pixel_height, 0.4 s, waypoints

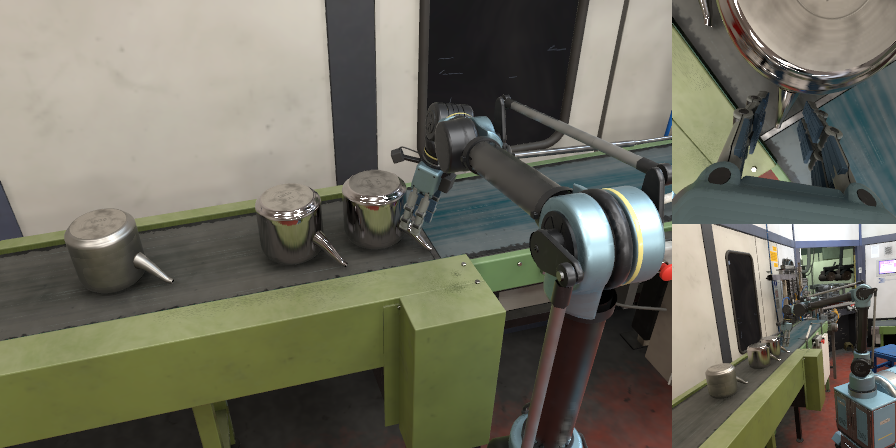R 141 759 1148, -22 97 14, 53 0 85, 49. Camera 843, -3 55 83, 100 6 0

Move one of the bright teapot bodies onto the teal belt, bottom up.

R411233037500500500489
